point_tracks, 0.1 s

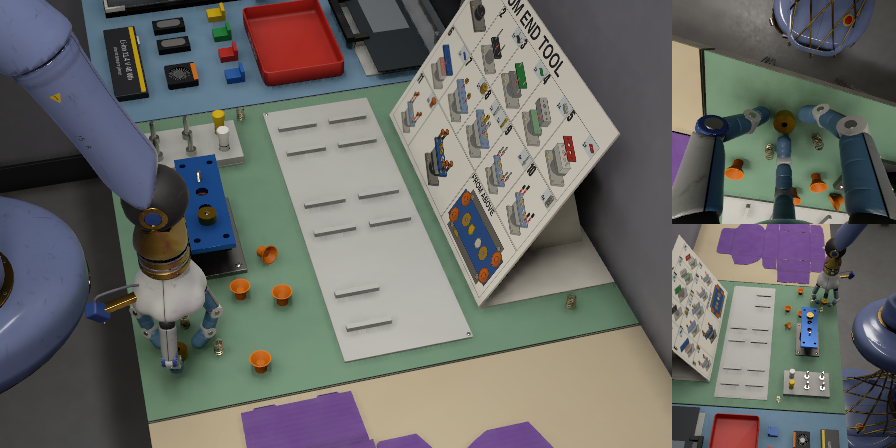R -197 153 1399, 0 73 69, 0 -69 73, 36, tips 0 -26 146, 23 13 147, -23 13 147. Base. Camera 1092, 0 -73 -69
0: (166.8, 279.4, 1.317)
1: (174.8, 363.3, 1.379)
2: (179.3, 328.8, 1.420)
3: (0.000, -0.026, 0.146)
4: (0.023, 0.013, 0.147)
5: (-0.023, 0.013, 0.147)
base: (0.000, 0.000, 0.000)

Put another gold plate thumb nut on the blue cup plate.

0: (166.8, 279.5, 1.317)
1: (175.0, 362.4, 1.380)
2: (179.2, 329.9, 1.419)
3: (0.000, -0.024, 0.146)
4: (0.020, 0.012, 0.147)
5: (-0.020, 0.011, 0.147)
